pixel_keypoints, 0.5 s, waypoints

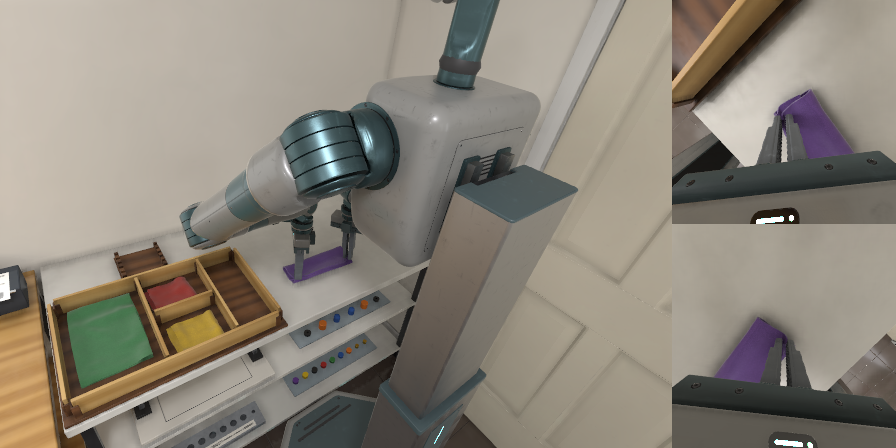R 43 113 1345, -4 85 53, 92 24 -31, 8. L -126 168 1228, -11 89 43, -14 -45 88, 8. Base. Camera 855, 12 -82 -56

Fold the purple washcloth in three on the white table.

R512502501507543500511545503 L464526503461570499462575506
